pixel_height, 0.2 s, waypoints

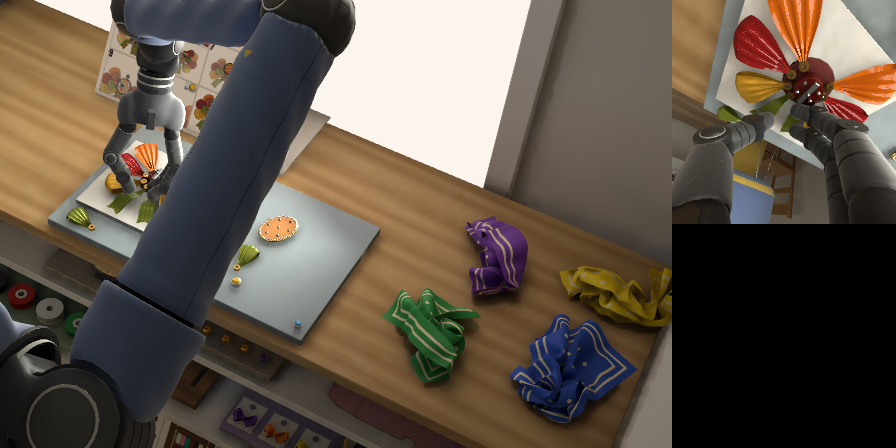R -223 1354 1332, -11 93 -36, 99 14 6, 19, tips 0 -24 176, 15 17 177, -15 18 179. Camera 1416, 6 73 68, 100 -8 0

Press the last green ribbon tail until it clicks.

R142185059500500499500t500501500i500502501m500500500
